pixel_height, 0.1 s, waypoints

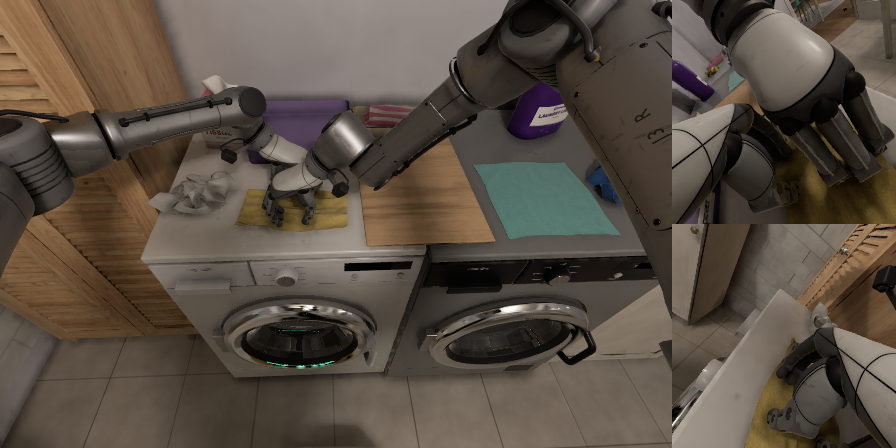R -96 535 478, -2 100 1, -100 -2 4, 40, tips 14 23 134, 25 79 135, 6 79 135, -11 79 131. L -91 535 561, 3 100 0, -100 3 4, 33, tips 15 -26 133, 25 -75 135, 6 -76 135, -11 -72 132. Base. Head 0 49. Camera 552, 0 75 66, 100 0 0

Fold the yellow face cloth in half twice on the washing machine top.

R291220013499501501501t500499500i500498500m500500500r500500499 L297194012500500499501t500501500i500500500m500500500r500500500 B500500500 E502502
